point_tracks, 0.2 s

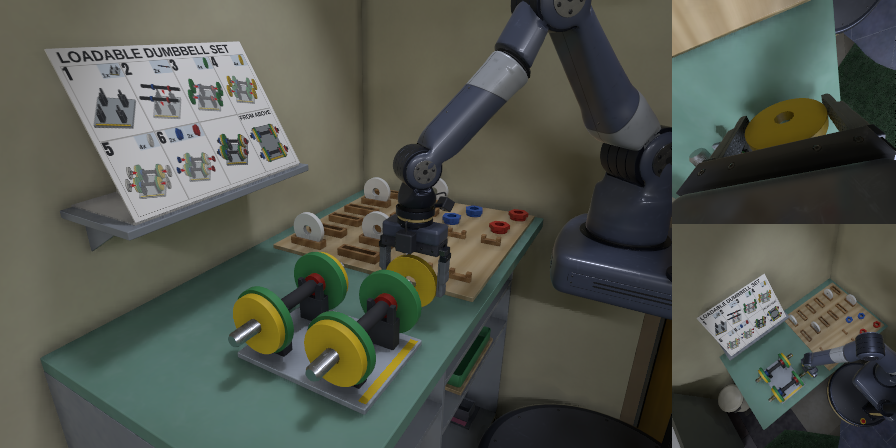R 145 109 892, 2 93 36, 82 19 -54, 104. Base. Camera 517, -3 -93 -37
0: (413.9, 221.6, 0.849)
1: (382.9, 272.7, 0.926)
2: (442.3, 289.3, 0.859)
base: (0.000, 0.000, 0.000)

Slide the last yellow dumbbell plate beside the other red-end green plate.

0: (412.7, 221.7, 0.846)
1: (384.4, 273.6, 0.920)
2: (439.1, 288.7, 0.859)
